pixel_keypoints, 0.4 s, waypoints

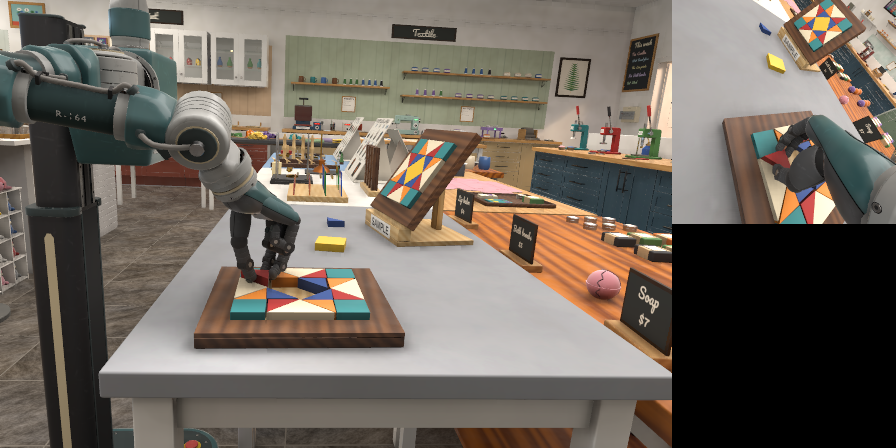R -108 66 676, -5 97 22, 65 -13 75, 17, tips 15 31 124, 23 63 125, 5 62 125, -10 43 56, -22 42 51. Base. Camera 261, 5 -97 -22

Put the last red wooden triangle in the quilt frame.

R425444499412573497434564502t500498500i500502500m500502500r500500500l501499500 B500500500
